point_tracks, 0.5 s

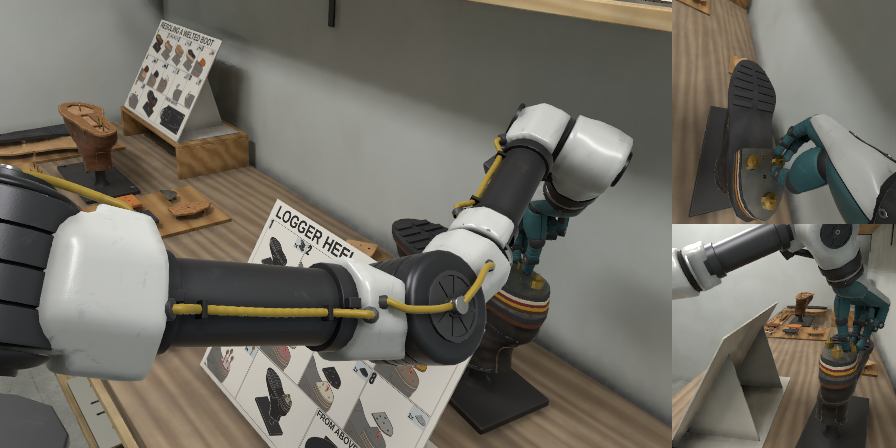R 272 52 875, -4 90 43, 3 -43 90, 13, tips 16 32 125, 24 61 125, 6 60 125, -10 42 56, -22 42 51. Base. Camera 658, 4 -90 -44
0: (540.5, 181.2, 0.823)
1: (527.8, 264.7, 0.860)
2: (522.0, 253.5, 0.890)
3: (0.016, 0.032, 0.125)
4: (0.024, 0.061, 0.125)
5: (0.006, 0.060, 0.125)
6: (-0.010, 0.042, 0.056)
7: (-0.022, 0.042, 0.051)
base: (0.000, 0.000, 0.000)

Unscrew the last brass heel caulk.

0: (540.4, 181.8, 0.823)
1: (515.8, 263.3, 0.864)
2: (532.5, 255.7, 0.886)
3: (0.016, 0.029, 0.124)
4: (0.023, 0.063, 0.125)
5: (0.006, 0.064, 0.125)
6: (-0.010, 0.042, 0.060)
7: (-0.021, 0.040, 0.054)
